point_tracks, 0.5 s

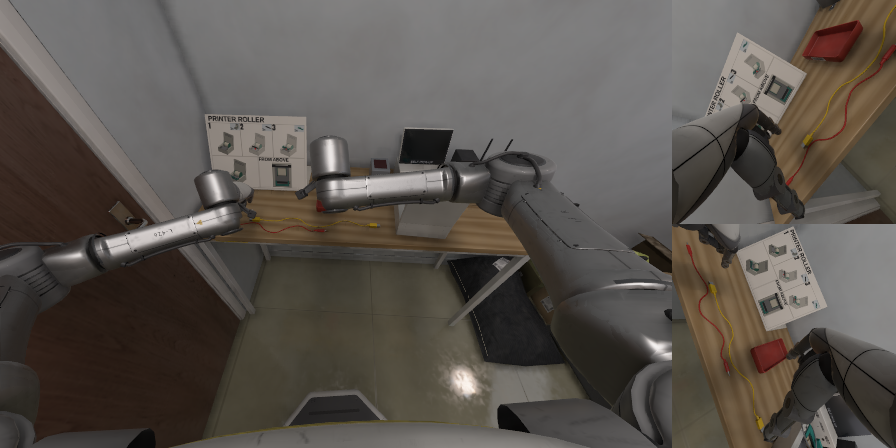R -8 -86 678, 31 52 80, -42 -68 60, 71, tips 9 -9 133, 16 110 135, 7 47 80, -11 44 71. L -307 -37 745, -37 56 74, -21 73 -65, 73, tips 9 10 133, 16 -112 134, 7 -47 80, -11 -43 71. Base. Head -3 48. Camera 1520, 0 -67 -75
0: (317.1, 164.6, 0.583)
1: (338.9, 203.6, 0.651)
2: (326.1, 184.9, 0.706)
3: (0.009, -0.009, 0.133)
4: (0.016, 0.110, 0.135)
5: (0.007, 0.047, 0.080)
6: (-0.011, 0.044, 0.071)
10: (242.8, 186.5, 0.656)
11: (233.0, 222.0, 0.715)
12: (246.9, 201.9, 0.775)
13: (0.009, 0.010, 0.133)
14: (0.016, -0.112, 0.134)
15: (0.007, -0.047, 0.080)
16: (-0.011, -0.043, 0.071)
base: (0.000, 0.000, 0.000)
head: (-0.052, 0.838)

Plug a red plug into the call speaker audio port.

0: (310.7, 173.2, 0.616)
1: (332.2, 208.1, 0.684)
2: (324.8, 192.7, 0.732)
3: (0.011, 0.004, 0.134)
4: (0.016, 0.099, 0.135)
5: (0.007, 0.047, 0.079)
6: (-0.011, 0.044, 0.070)
10: (238.7, 187.4, 0.678)
11: (229.6, 219.5, 0.741)
12: (240.3, 203.6, 0.790)
13: (0.011, -0.004, 0.134)
14: (0.016, -0.101, 0.135)
16: (-0.011, -0.043, 0.072)
